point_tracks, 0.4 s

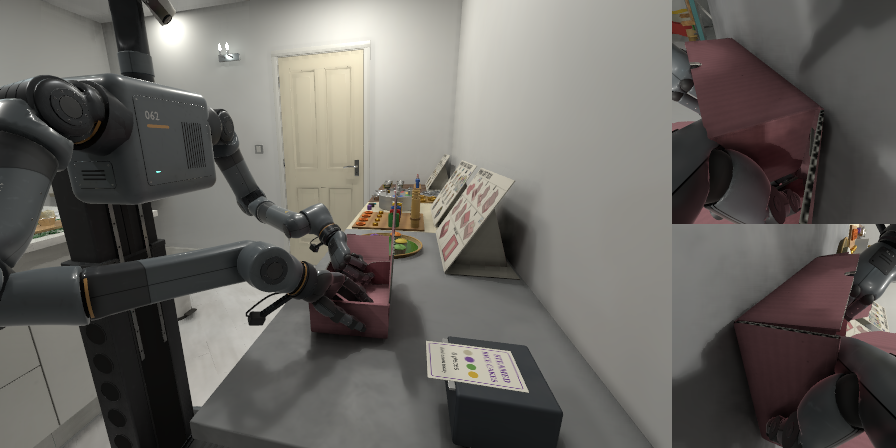R 45 188 586, 76 64 -5, 19 -16 97, 7, tips 18 37 123, 25 60 123, 6 60 123, -14 59 120. L 83 138 799, 85 52 7, 17 -41 90, 0, tips 17 -38 123, 24 -53 125, 6 -50 122, -14 -43 56. Base. Camera 362, -2 -97 -25
0: (310.9, 280.2, 0.592)
1: (357.8, 324.3, 0.573)
2: (359.4, 317.8, 0.599)
3: (0.018, 0.037, 0.123)
4: (0.025, 0.060, 0.123)
5: (0.006, 0.060, 0.123)
6: (-0.014, 0.059, 0.120)
10: (327.3, 252.4, 0.790)
11: (366.9, 273.6, 0.808)
12: (366.3, 277.9, 0.790)
13: (0.017, -0.038, 0.123)
14: (0.024, -0.053, 0.125)
15: (0.006, -0.050, 0.122)
16: (-0.014, -0.043, 0.056)
base: (0.000, 0.000, 0.000)

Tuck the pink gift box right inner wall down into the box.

0: (311.4, 249.7, 0.570)
1: (353.7, 300.2, 0.561)
2: (355.6, 292.8, 0.590)
3: (0.016, 0.036, 0.122)
4: (0.025, 0.063, 0.123)
5: (0.006, 0.064, 0.123)
6: (-0.014, 0.063, 0.120)
10: (328.8, 258.4, 0.797)
11: (368.4, 278.7, 0.814)
12: (367.9, 283.1, 0.796)
13: (0.021, -0.064, 0.111)
14: (0.023, -0.038, 0.118)
15: (0.006, -0.041, 0.117)
16: (-0.013, -0.043, 0.056)
